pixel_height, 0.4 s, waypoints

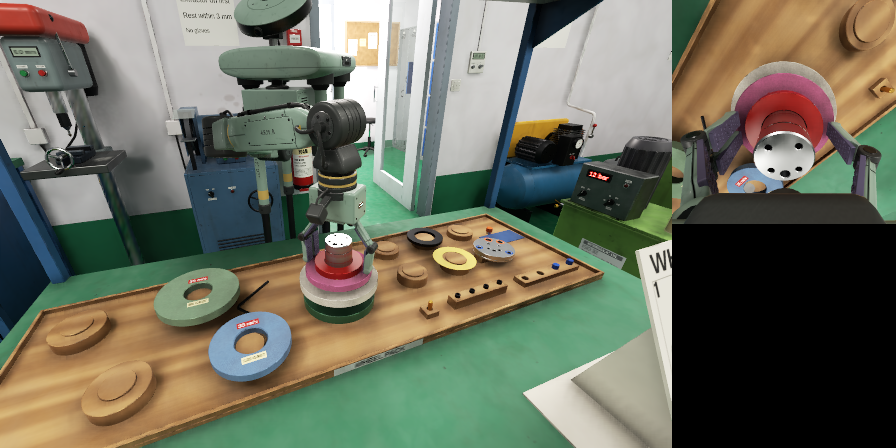R 0 319 475, 0 100 -1, 89 0 -45, 104. Base. Camera 418, -1 45 89, 100 1 0

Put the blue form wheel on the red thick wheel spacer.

R340227166496506493500
